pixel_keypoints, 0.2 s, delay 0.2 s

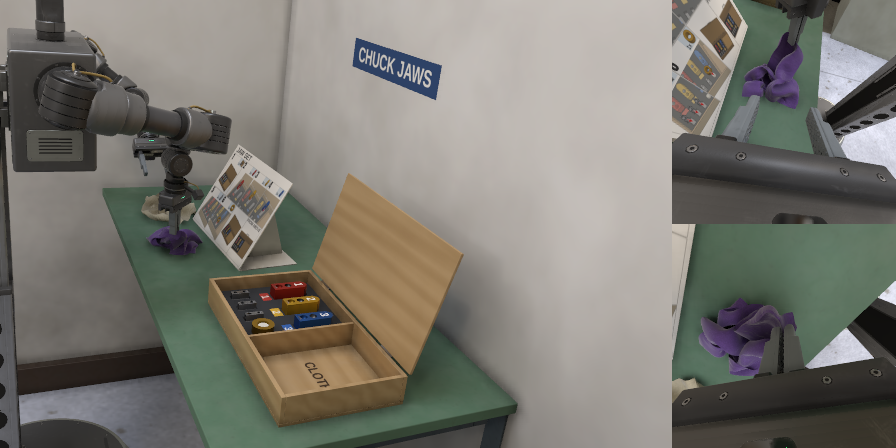R -475 17 2021, -12 93 36, -30 31 -90, 3. L -576 -170 2205, 31 84 -46, -89 7 -46, 58. Base. Camera 880, 12 -93 -35

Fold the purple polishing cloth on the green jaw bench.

R341445496343499498337505494 L314375499309420499333418499 B500500500
